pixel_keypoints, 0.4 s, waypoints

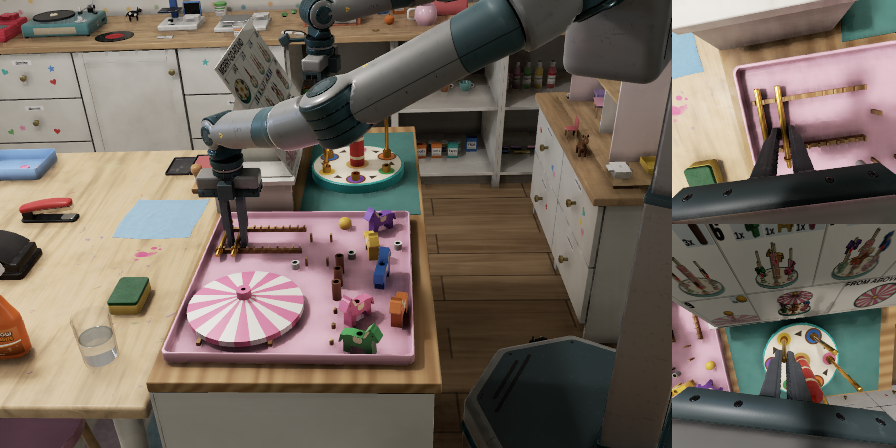R -29 -260 1710, 5 86 50, 33 -49 81, 9. L -216 35 1527, 5 86 50, 100 0 -9, 18. Base. Camera 1570, -5 -86 -50

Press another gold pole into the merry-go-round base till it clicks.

R485277504486349506488344502 L395450500406522500397522499 B500500500
